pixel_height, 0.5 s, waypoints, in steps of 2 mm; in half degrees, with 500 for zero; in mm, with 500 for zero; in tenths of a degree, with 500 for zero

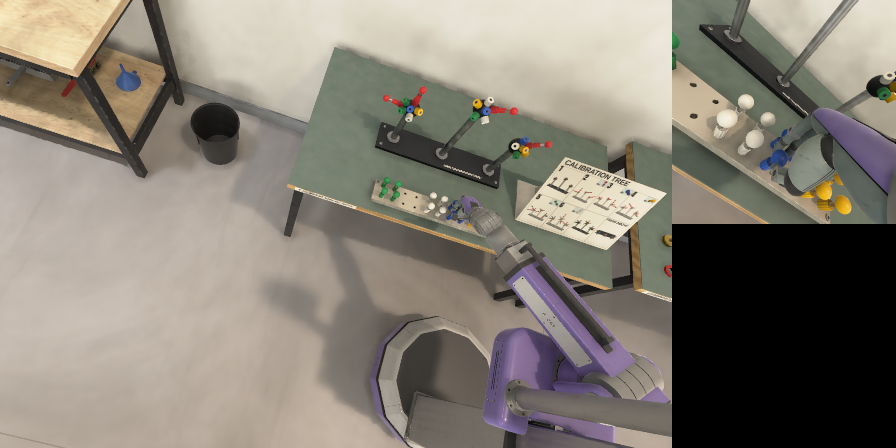R 689 1161 502, 0 100 0, 25 0 97, 17, tips 15 31 121, 24 63 123, 5 62 123, -8 30 72, -16 31 63. Base. Camera 1960, 19 92 34, 98 -20 0

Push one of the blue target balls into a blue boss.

R456211407500500500485t503526489i498488497m500487494r500499493l500500495
